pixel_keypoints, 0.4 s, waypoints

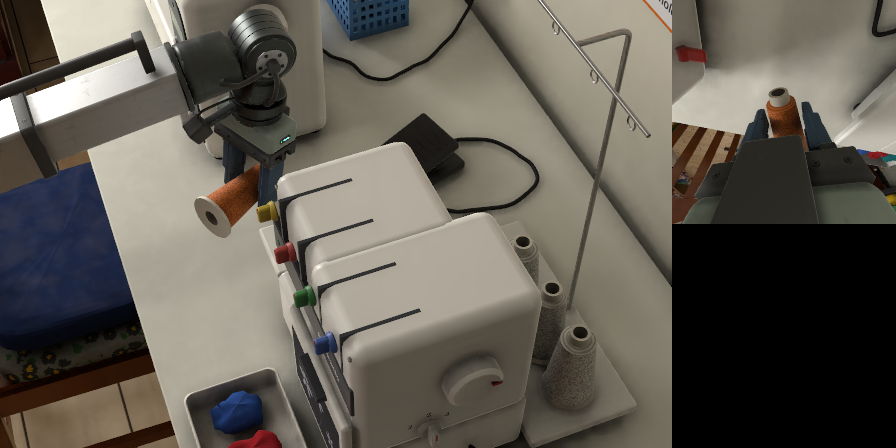R -110 -50 1398, -11 72 69, 76 51 -41, 49. Camera 1119, -3 -64 -76

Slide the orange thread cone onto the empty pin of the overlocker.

R444282459446365472466408466
